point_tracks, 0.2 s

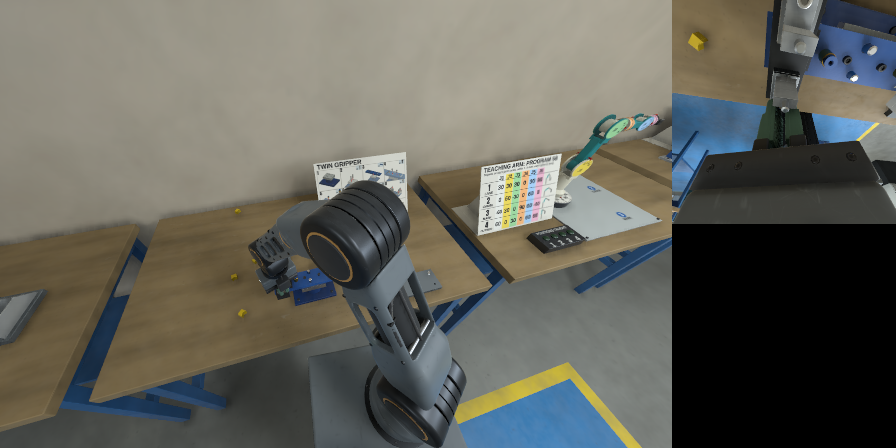R -163 190 674, -1 70 72, 80 -43 42, 8. Base. Head -10 46. Camera 763, 0 -69 -72
0: (273.1, 263.5, 0.588)
1: (276.7, 288.6, 0.669)
2: (284.9, 283.6, 0.680)
base: (0.000, 0.000, 0.000)
head: (-0.175, 0.803)

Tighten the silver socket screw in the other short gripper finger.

0: (272.0, 264.2, 0.587)
1: (276.5, 287.9, 0.670)
2: (283.1, 285.5, 0.676)
head: (-0.172, 0.804)
